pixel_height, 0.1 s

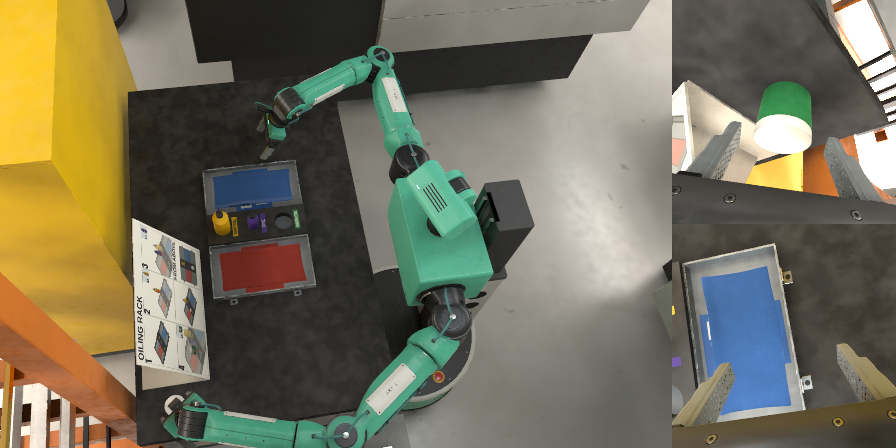R -142 1678 1159, -42 91 -6, -15 0 99, 100. L -336 1773 333, -38 87 33, -66 0 -75, 81. Base. Camera 1842, 5 89 46, 100 -6 0

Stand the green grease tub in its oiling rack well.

R262141164 L176406058500500500496 B500500500
